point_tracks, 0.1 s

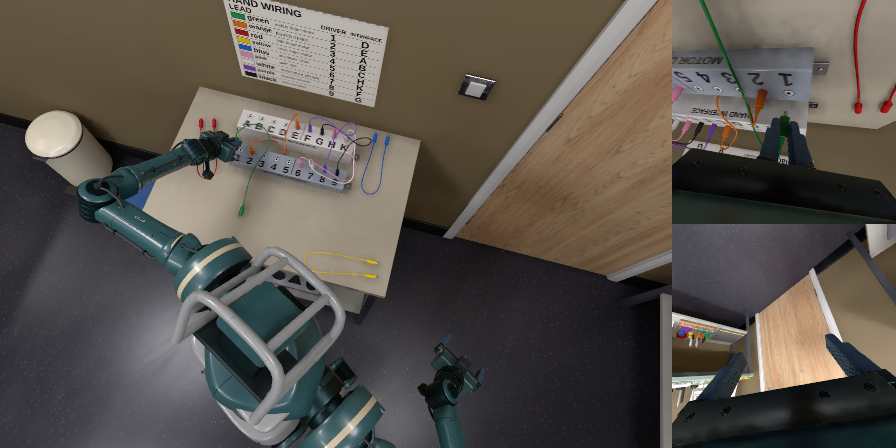R 350 360 1207, 50 -19 85, -68 -69 24, 110. L -324 -264 1420, 36 -30 88, -84 -52 17, 12. Base. Camera 1344, 3 -35 -93
0: (450.5, 375.7, 1.105)
1: (480.6, 372.7, 1.191)
2: (445.1, 336.5, 1.222)
10: (212.0, 146.7, 1.314)
11: (230.7, 138.8, 1.423)
12: (238.6, 143.6, 1.417)
base: (0.000, 0.000, 0.000)

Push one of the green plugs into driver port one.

10: (213.7, 150.2, 1.333)
11: (233.4, 143.1, 1.441)
12: (238.3, 146.0, 1.437)
